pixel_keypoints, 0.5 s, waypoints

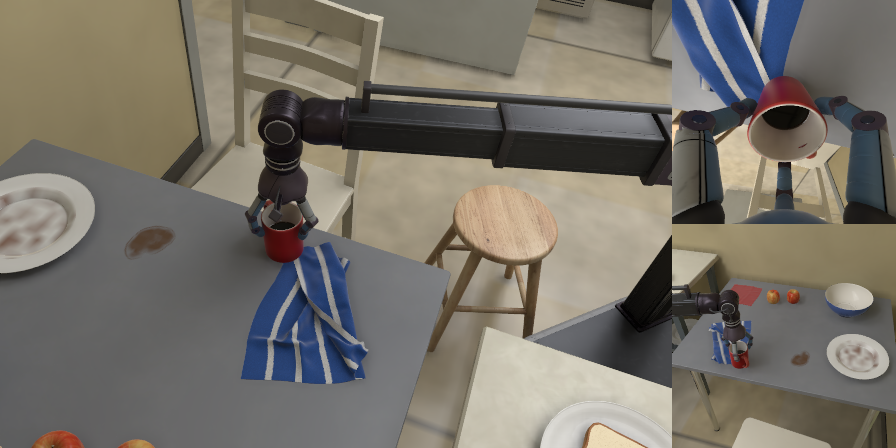R -99 -1 1111, -5 67 74, -82 -44 35, 72, tips 0 -42 146, 39 24 146, -37 23 146. Camera 897, 5 -68 -73

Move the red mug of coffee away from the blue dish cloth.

R447428499464511502432484497t500508498i486492497m514492497
